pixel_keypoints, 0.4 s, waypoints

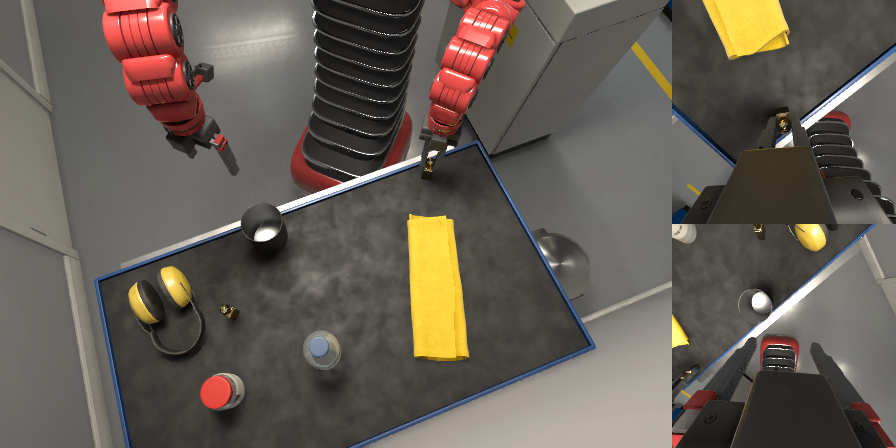R -230 -118 809, 3 33 94, -91 -38 17, 80. L 222 -145 1028, 0 45 89, -97 -23 11, 20. Camera 996, -3 -34 -94

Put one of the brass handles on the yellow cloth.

R354350500400418500353390500 L607355452589406455602409456
